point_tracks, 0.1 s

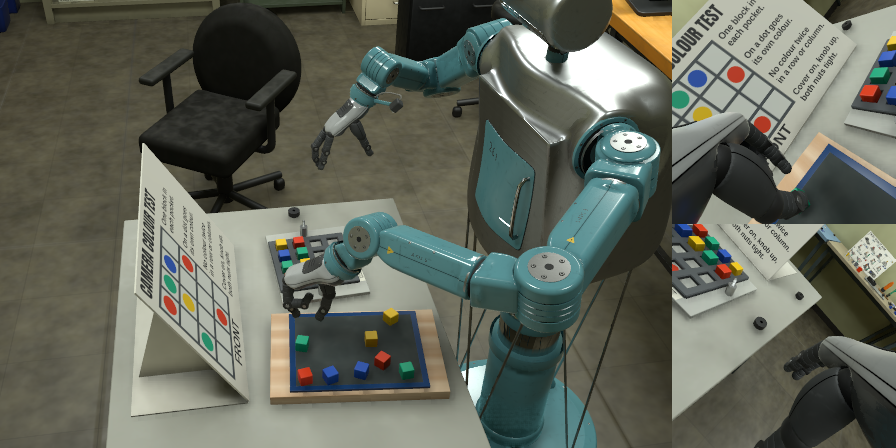R 20 -151 1779, 9 78 62, -95 25 -18, 96, tips 15 -12 123, 21 106 124, 4 106 125. L -49 153 1357, -2 80 60, 99 12 -13, 14, tips 15 -27 124, 15 -67 126, 7 -43 74. Base. Camera 1024, 2 -80 -60
0: (339.3, 110.6, 1.705)
1: (367.9, 150.5, 1.790)
2: (319.3, 162.7, 1.769)
3: (0.015, -0.012, 0.123)
4: (0.021, 0.106, 0.124)
5: (0.004, 0.106, 0.125)
10: (306.4, 257.6, 1.285)
11: (316.4, 312.7, 1.355)
12: (297.3, 310.2, 1.359)
13: (0.015, -0.027, 0.124)
14: (0.015, -0.067, 0.126)
15: (0.007, -0.043, 0.074)
base: (0.000, 0.000, 0.000)

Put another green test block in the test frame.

0: (339.4, 110.7, 1.705)
1: (368.0, 150.5, 1.790)
2: (319.4, 162.7, 1.769)
10: (306.9, 265.7, 1.269)
11: (317.0, 321.1, 1.338)
12: (297.9, 318.4, 1.343)
14: (0.015, -0.067, 0.125)
15: (0.006, -0.044, 0.074)
